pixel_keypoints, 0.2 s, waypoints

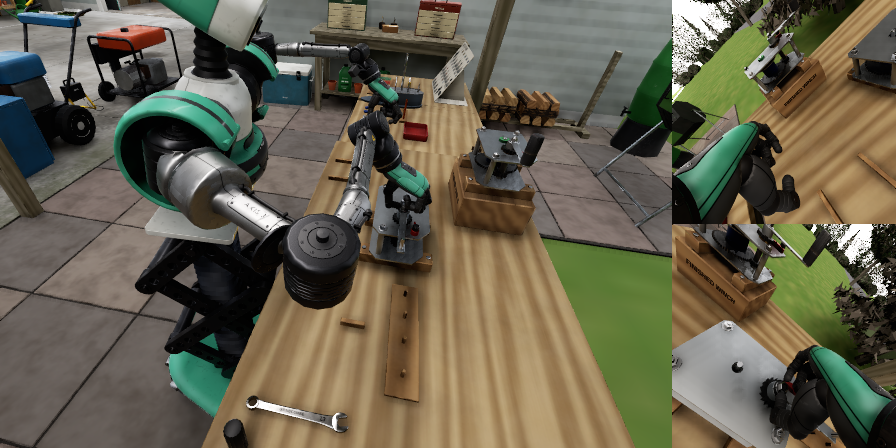R 158 -29 780, -5 78 62, 99 10 -4, 9, tips 19 30 106, 18 64 108, 6 44 75, -10 42 67, -21 41 60. L 153 -331 1111, -5 78 62, -93 -26 25, 21, tips 17 -22 107, 17 -72 108, 6 -44 74, -10 -40 66, -22 -39 59. Base. Camera 1447, 5 -78 -62

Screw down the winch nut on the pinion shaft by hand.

R577411500560479501575481500t493500500i506502500m500500500r500500499l500500500 L550293500540347499550351501t500500500i500501500m500500500r500500500l500500499 B500500500
